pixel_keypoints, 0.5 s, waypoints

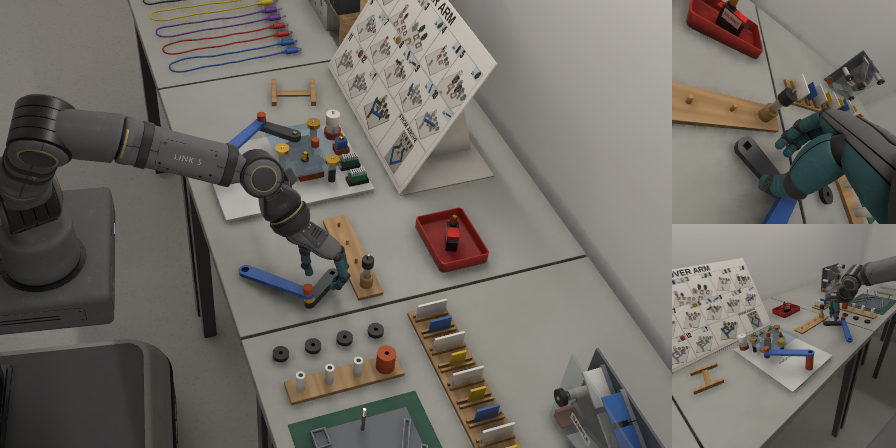R -22 83 1468, -4 70 71, 90 33 -27, 34, tips 13 16 105, 18 62 105, 4 62 105. Camera 1134, 4 -71 -71

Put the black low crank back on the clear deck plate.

R483510516474581514499598510t500500500i500500500m500500500
